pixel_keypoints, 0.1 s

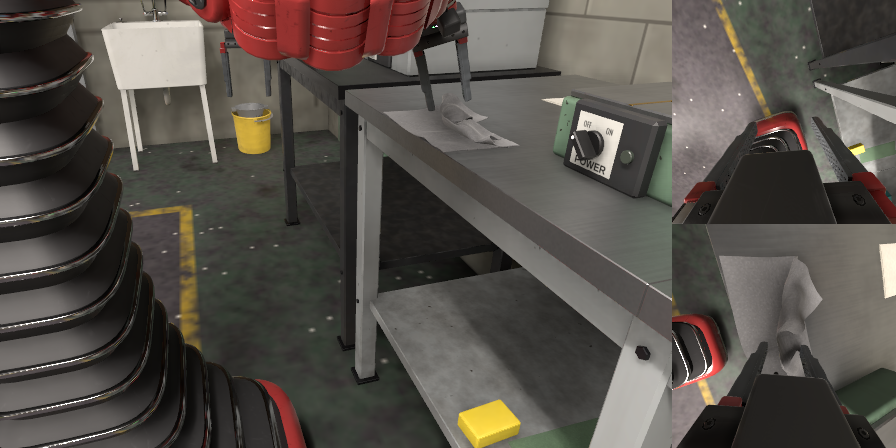R 182 -205 778, 30 70 65, 96 -23 -18, 47. L -206 -314 1136, 1 89 45, 100 -2 2, 80. Camera 1087, -1 -89 -45

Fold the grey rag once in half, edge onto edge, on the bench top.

R603195512593312509634301497 L408220500
